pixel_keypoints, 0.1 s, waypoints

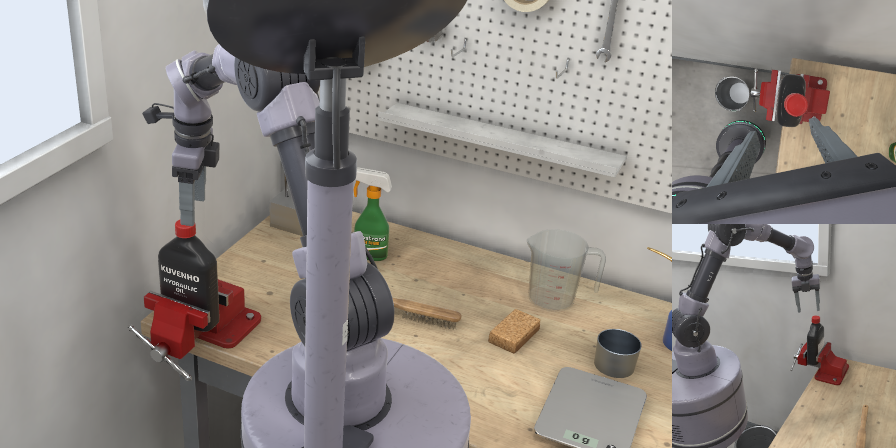R -263 -33 1777, -8 81 58, 13 -57 81, 70. Camera 1228, 3 -86 -51

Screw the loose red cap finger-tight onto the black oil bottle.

R366392476358495481370449480
